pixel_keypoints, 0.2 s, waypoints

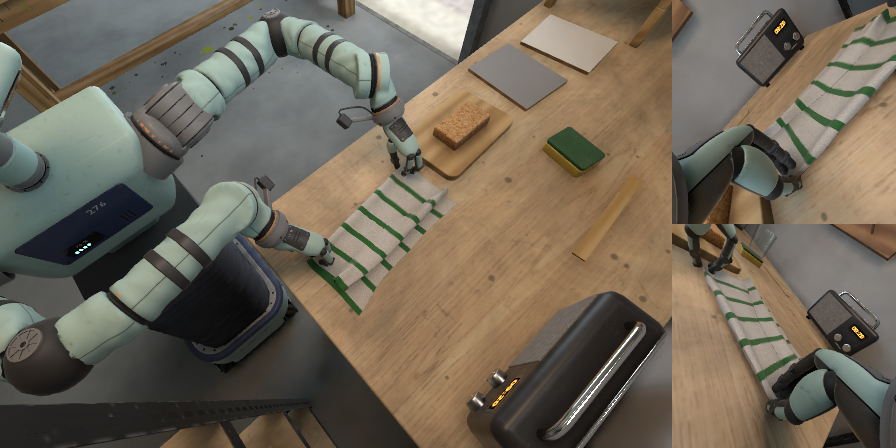R -35 60 663, 16 42 89, 93 25 -28, 9, tips 13 27 104, 18 48 105, 4 49 105. L 141 -119 736, 12 48 87, -69 -59 42, 10, tips 13 -26 105, 17 -48 106, 4 -50 105. Camera 628, -8 -45 -89

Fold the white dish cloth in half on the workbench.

R468510501478544499488548503t500504500i500495500m500495500 L569357501562413498569421504t500494500i500507499m500505500
